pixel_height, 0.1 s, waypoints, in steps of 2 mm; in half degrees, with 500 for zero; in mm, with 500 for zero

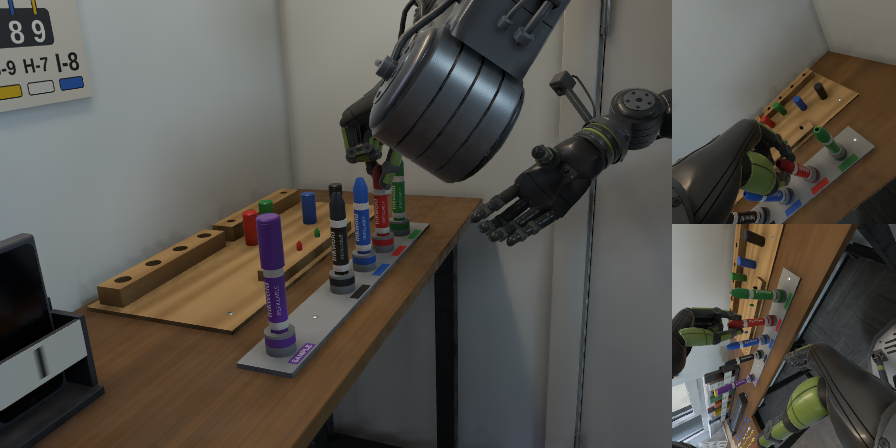R 200 205 743, -67 -8 -74, -49 79 37, 96, tips 15 -12 123, 21 106 124, 4 106 125, -13 107 122, -28 104 102. L 46 196 808, 0 100 -1, 85 0 -53, 0, tips 5 -35 124, 25 -55 126, 7 -44 71, -9 -41 62, -21 -40 56. Camera 1045, -2 30 95, 100 6 0

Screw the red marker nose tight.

R508187420501500500500t500500500 L379176424500500500502t496502500i505499499m500500500r500500500l500500499
